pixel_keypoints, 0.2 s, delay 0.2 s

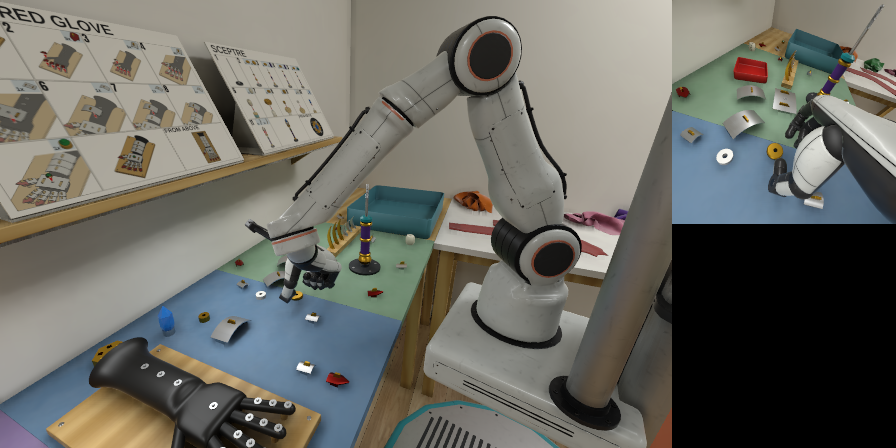R -96 176 834, -27 82 50, 52 -32 80, 27, tips 23 33 154, 23 101 157, 9 62 105, -14 57 94, -30 55 85. Base. Camera 1281, 0 -93 -37

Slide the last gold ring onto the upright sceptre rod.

R472547504455607500468591507t500499500i500500500m500500500r500500500l500500500
